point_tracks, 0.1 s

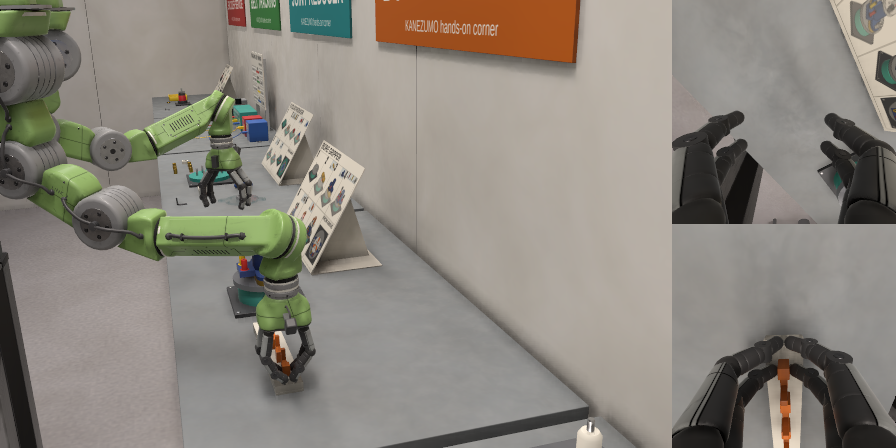R -87 260 1216, 4 95 30, -97 11 -24, 0, tips 19 -8 146, 18 9 146, -18 13 147, -18 -15 147. L -296 -61 1855, 4 95 30, 93 7 -35, 90, tips 18 53 147, 18 -53 147, -18 -52 147, -18 53 147. Base. Camera 645, -3 -95 -30
0: (282.0, 307.4, 1.180)
1: (291.6, 368.5, 1.218)
2: (280.4, 370.3, 1.213)
3: (0.019, -0.008, 0.146)
4: (0.018, 0.009, 0.146)
5: (-0.018, 0.013, 0.147)
6: (-0.018, -0.015, 0.147)
10: (222.0, 157.0, 1.820)
11: (243.8, 201.8, 1.836)
12: (208.2, 199.4, 1.874)
13: (0.018, 0.053, 0.147)
14: (0.018, -0.053, 0.147)
15: (-0.018, -0.052, 0.147)
16: (-0.018, 0.053, 0.147)
base: (0.000, 0.000, 0.000)

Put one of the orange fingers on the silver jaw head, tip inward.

0: (281.9, 303.4, 1.178)
1: (291.5, 364.8, 1.217)
2: (280.2, 366.6, 1.212)
3: (0.019, -0.004, 0.146)
4: (0.018, 0.004, 0.146)
5: (-0.018, 0.012, 0.147)
6: (-0.018, -0.014, 0.147)
10: (222.0, 157.0, 1.820)
11: (243.9, 201.8, 1.836)
12: (208.1, 199.4, 1.874)
15: (-0.018, -0.053, 0.147)
16: (-0.018, 0.054, 0.147)
